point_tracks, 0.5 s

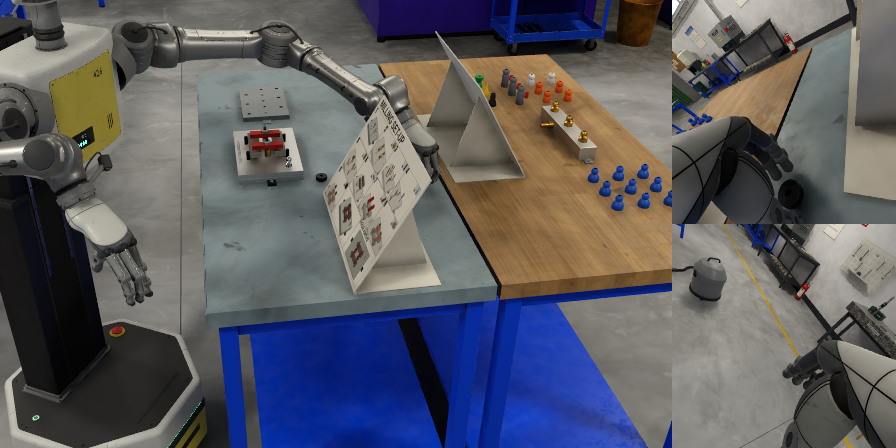R -371 93 1372, 0 84 55, 75 36 -55, 104, tips 9 -10 133, 25 112 135, 6 113 135, -11 113 131. L 212 -120 2062, 2 85 52, -76 -33 57, 42, tips 14 -22 134, 26 -80 136, 7 -79 135, -11 -43 72. Base. Camera 1035, 0 -84 -54
0: (110.1, 218.2, 1.307)
1: (99.4, 262.7, 1.406)
2: (142.7, 291.1, 1.339)
3: (0.009, -0.010, 0.133)
4: (0.025, 0.112, 0.135)
5: (0.006, 0.113, 0.135)
6: (-0.011, 0.113, 0.131)
10: (418.0, 134.8, 2.000)
11: (406.8, 173.4, 2.080)
12: (426.2, 180.4, 2.045)
13: (0.014, -0.022, 0.134)
14: (0.026, -0.080, 0.136)
15: (0.007, -0.079, 0.135)
16: (-0.011, -0.043, 0.072)
base: (0.000, 0.000, 0.000)

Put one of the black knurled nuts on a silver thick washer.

0: (110.0, 218.0, 1.307)
1: (99.3, 262.5, 1.407)
2: (142.7, 290.9, 1.339)
10: (417.8, 136.1, 2.002)
11: (406.8, 174.6, 2.082)
12: (426.0, 181.5, 2.047)
13: (0.014, -0.021, 0.134)
14: (0.026, -0.078, 0.135)
15: (0.007, -0.080, 0.135)
16: (-0.011, -0.043, 0.071)
